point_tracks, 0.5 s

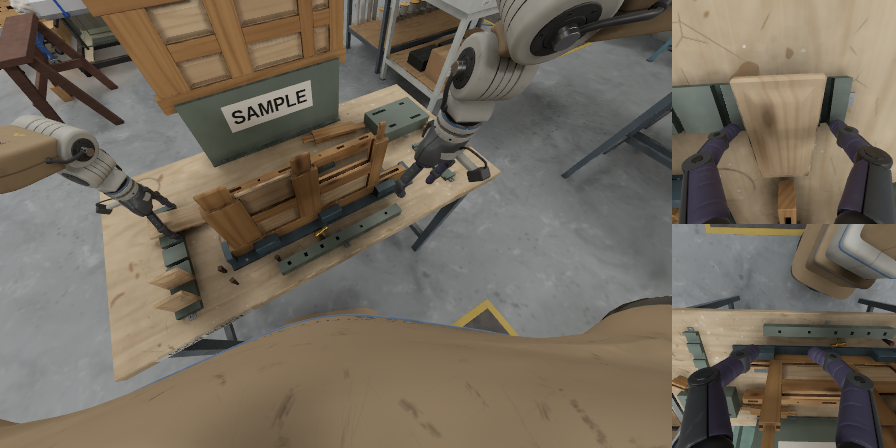R 171 -81 472, -4 42 91, -88 42 -23, 57, tips 0 -37 146, 0 36 146. L -485 -13 661, 6 44 90, -48 -78 41, 107, tips 0 62 146, 0 -61 147. Base. Camera 609, 0 -48 -88
0: (442.8, 142.0, 0.363)
1: (430.2, 177.7, 0.481)
2: (401.1, 191.5, 0.464)
3: (0.000, -0.037, 0.146)
4: (0.000, 0.036, 0.146)
10: (135.6, 196.5, 0.554)
11: (167.0, 202.7, 0.688)
12: (174.7, 235.7, 0.635)
13: (0.000, 0.062, 0.146)
14: (0.000, -0.061, 0.147)
base: (0.000, 0.000, 0.000)

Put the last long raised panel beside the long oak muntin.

0: (442.9, 142.0, 0.364)
1: (430.2, 177.7, 0.481)
2: (401.3, 191.5, 0.464)
10: (135.4, 196.7, 0.554)
11: (167.6, 206.8, 0.681)
12: (173.5, 231.2, 0.642)
13: (0.000, 0.047, 0.146)
14: (0.000, -0.042, 0.147)
